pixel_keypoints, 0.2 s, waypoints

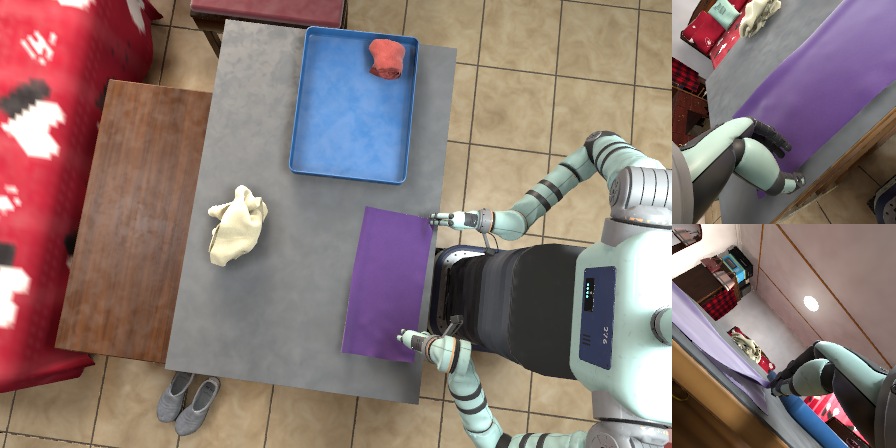R 260 -8 1211, -76 -3 65, -63 -18 -75, 0, tips 11 36 105, 17 39 104, 3 39 106. L 211 291 1177, 26 14 96, 96 10 -27, 32, tips 13 -17 104, 18 -62 106, 3 -62 105. Base. Camera 2034, 0 -12 -99

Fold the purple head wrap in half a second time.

R639496504598495504593493499t503514495i499493497m501496498 L573683498588678498568673498t500500501 B500500500
